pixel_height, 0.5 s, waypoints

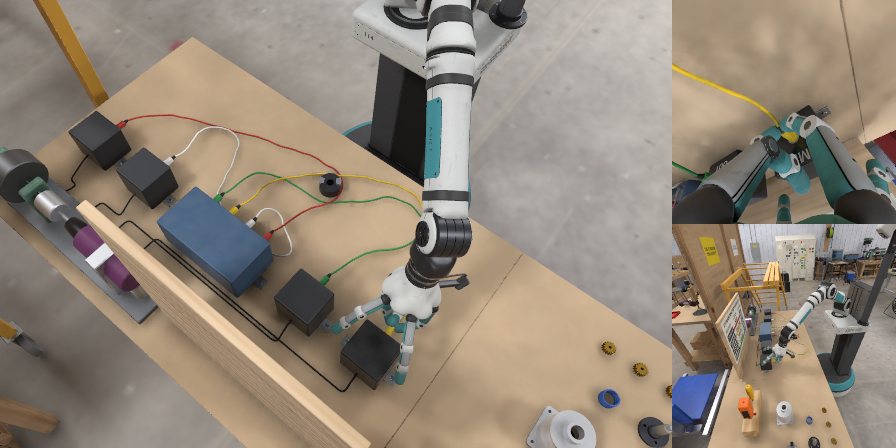R 119 957 303, -23 93 -29, -59 -37 -72, 158, tips 0 28 99, 9 -8 147, 69 95 129, -69 95 130, -9 -7 145. Base. Camera 1008, 1 88 48, 100 -1 0

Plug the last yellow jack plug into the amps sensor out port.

R394321048499500500500t500500499i488507494m500500500r500500500l510504494 B500500500
